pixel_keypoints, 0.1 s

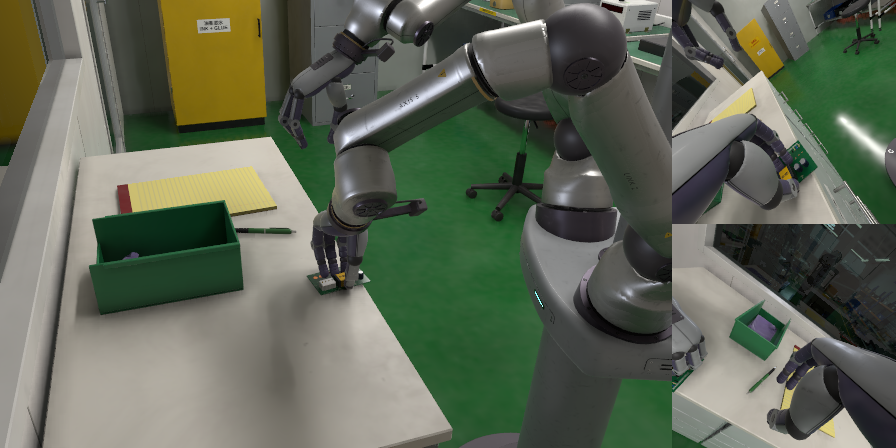R -34 -155 1068, 0 87 49, -96 13 -23, 38, tips 16 25 137, 25 79 138, 5 79 138, -14 79 134. L 14 80 972, 0 87 49, 33 47 -82, 20, tips 18 -32 137, 24 -70 138, 6 -68 138, -13 -66 134. Camera 568, 0 -87 -49

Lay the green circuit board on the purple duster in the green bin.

R479270500497367501464372499t500500500i500500500m500500500r500500500 L508472498510576505505563492t500487496i499507498m500506498r500502499
